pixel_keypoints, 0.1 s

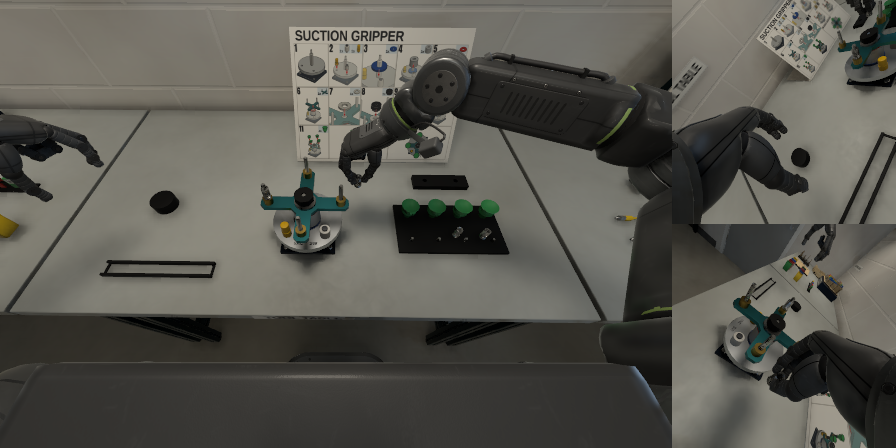R 42 -90 473, 0 54 84, -99 -9 6, 7, tips 13 27 105, 20 47 106, 6 47 105, -8 35 50, -18 34 46. L -398 -71 368, 0 54 84, -42 76 -49, 64, tips 12 -1 105, 20 -78 105, 5 -78 105, -9 -34 56, -18 -33 50. Base. Head 0 57. Camera 493, 0 -54 -84

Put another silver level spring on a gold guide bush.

R490303448497399462486399460t501507498i499497499m500497499r500500500l500500500 L139311500204459497260400503t500500500i500500500m500500500r500500500l500500500 B500500500
